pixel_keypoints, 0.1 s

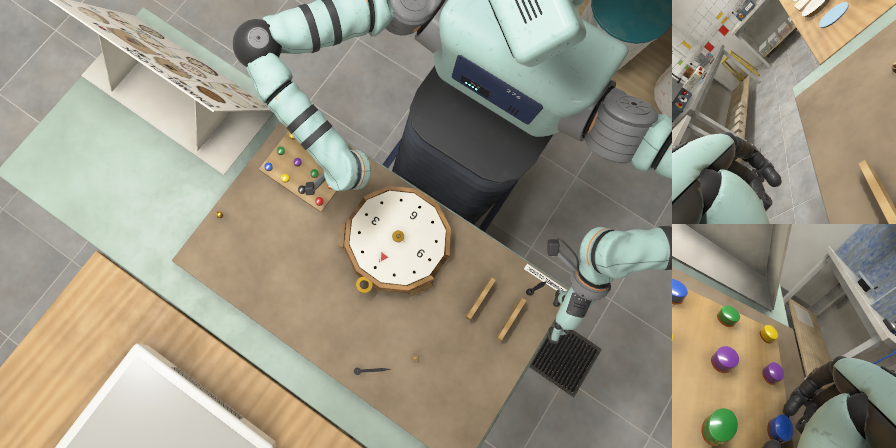R -21 -147 1347, -1 24 97, -29 -93 23, 14, tips 14 21 91, 14 58 91, 6 37 62. L 412 177 1144, -1 25 97, 27 -93 24, 24, tips 14 -14 90, 13 -65 92, 5 -36 62. Base. Camera 1289, 1 -24 -97

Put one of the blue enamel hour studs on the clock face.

R490370500492409501488392499t500501500i500499500m500500500 L739628500716619501712657499t500500500i500500500m500500500 B500500500
